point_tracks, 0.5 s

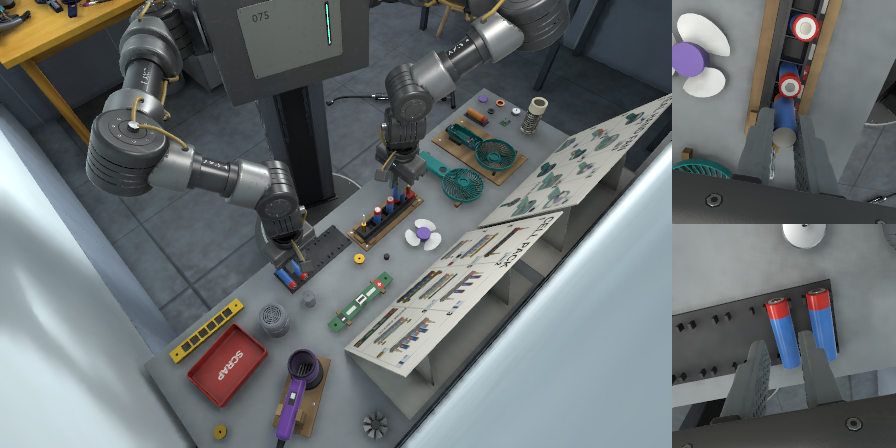R -94 91 975, 5 52 85, -73 60 -32, 24. L 149 -91 1009, 6 52 85, -68 -61 42, 17. Base. Camera 924, -6 -52 -85
0: (287.0, 236.9, 0.873)
1: (301.9, 256.0, 0.982)
2: (287.6, 267.9, 0.968)
10: (400.3, 152.3, 0.907)
11: (390.9, 181.1, 1.017)
12: (402.1, 189.7, 1.001)
base: (0.000, 0.000, 0.000)

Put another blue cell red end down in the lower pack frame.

0: (289.1, 243.8, 0.902)
1: (303.6, 262.2, 1.011)
2: (289.7, 273.8, 0.997)
10: (399.1, 163.0, 0.938)
11: (392.6, 191.9, 1.044)
12: (398.5, 196.5, 1.036)
